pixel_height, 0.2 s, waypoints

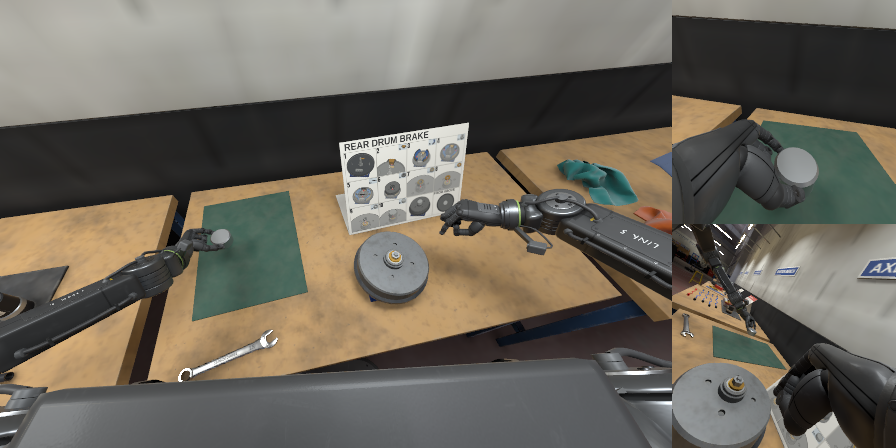R 259 449 298, -48 88 0, -80 -44 41, 0, tips 18 37 68, 15 40 104, 5 36 63, -8 34 55, -19 32 50. L -346 555 340, 54 71 45, 64 0 -77, 29, tips 12 -11 104, 11 -69 105, 5 -38 52, -9 -35 47, -18 -35 43. Base. Head -3 54. Camera 651, 0 81 58, 100 0 0

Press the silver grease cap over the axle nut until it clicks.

R443230202500501500500t500500500i500500500m500500501r500500501l500500500 L230232145500509500485t504465489i506536489m500500500r501501501l501501501 B500500500 E497500
